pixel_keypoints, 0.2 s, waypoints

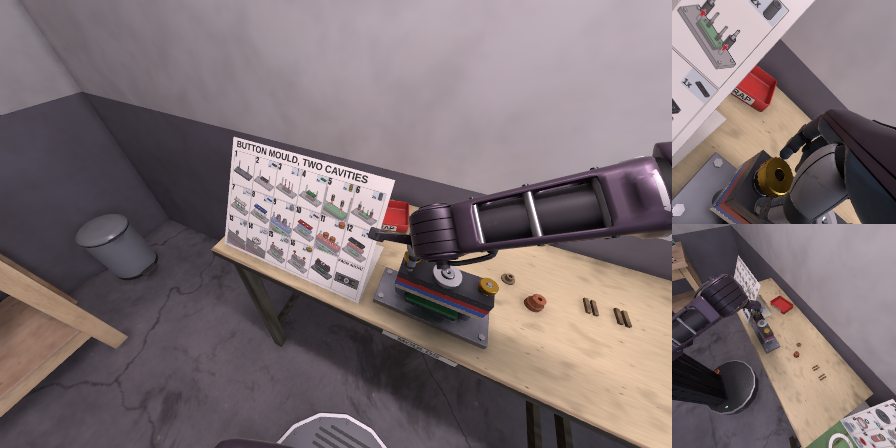R 158 65 500, 1 69 72, 42 -66 63, 27, tips 13 12 104, 13 67 105, 6 36 62, -8 34 55, -18 33 50. Base. Camera 561, 0 -69 -72

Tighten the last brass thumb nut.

R592483498580563491572531506t500500500i500500500m500500500r500500500l500500499 B500500500
